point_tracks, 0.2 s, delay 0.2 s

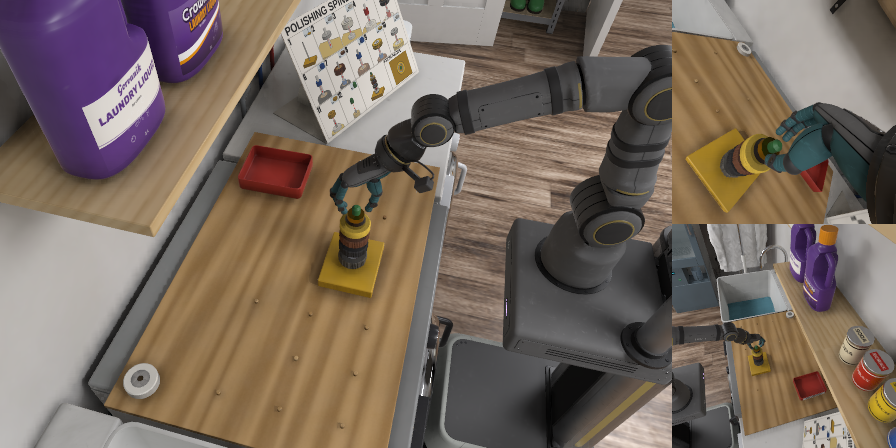R 38 -32 948, -2 64 77, -100 -3 -1, 31, tips 13 19 104, 20 62 105, 5 62 105. Base. Camera 902, 3 -64 -76
0: (360.1, 155.9, 0.856)
1: (370.1, 205.8, 0.948)
2: (341.9, 205.0, 0.947)
3: (0.013, 0.019, 0.104)
4: (0.020, 0.062, 0.105)
5: (0.005, 0.062, 0.105)
base: (0.000, 0.000, 0.000)

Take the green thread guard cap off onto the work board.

0: (360.1, 156.8, 0.857)
1: (369.2, 206.5, 0.949)
2: (342.8, 205.7, 0.949)
3: (0.013, 0.023, 0.105)
4: (0.020, 0.058, 0.105)
5: (0.005, 0.058, 0.105)
